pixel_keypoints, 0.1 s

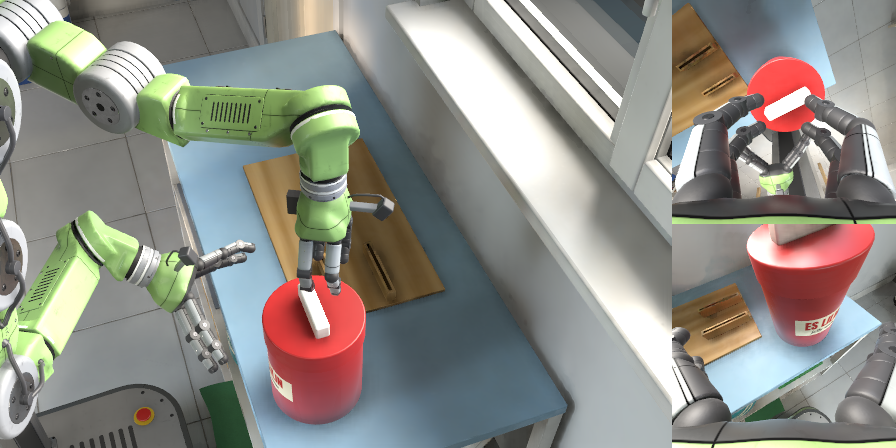R -150 132 1284, 85 41 33, -14 78 -61, 126, tips 18 -101 127, 18 102 129, -18 102 129, -18 -102 129. L -13 63 1147, 2 74 68, -18 67 -72, 44, tips 18 30 147, 18 -30 147, -18 -30 147, -18 30 147. Base. Camera 1169, -1 -68 -73

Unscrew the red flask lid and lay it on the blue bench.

R330589508411576506393687499t500500500i500500500m500500500r500500500 L485478501479594504495551499t500500500i500500500m500500500r500500500 B500500500
